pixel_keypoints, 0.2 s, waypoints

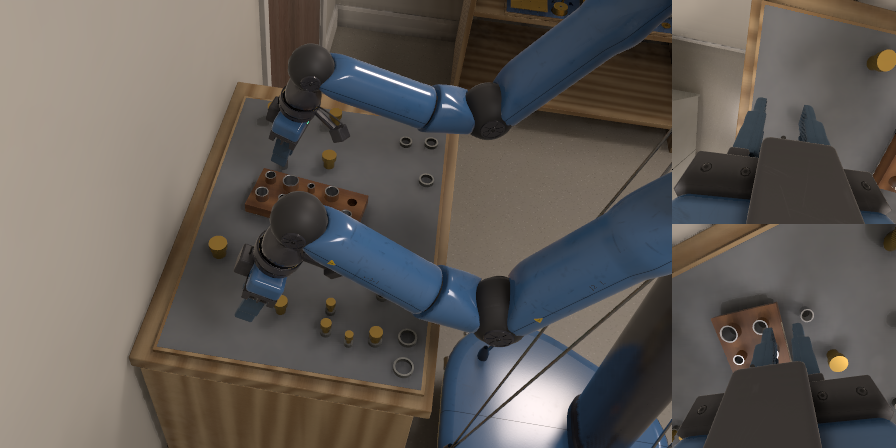R -98 -132 1366, -26 54 80, 35 -72 60, 21. L -132 116 1130, -37 54 75, 16 -76 63, 40. Base. Camera 1070, 4 -63 -78

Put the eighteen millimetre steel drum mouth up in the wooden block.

R459320520440395519453370522 L438552500 B500500500
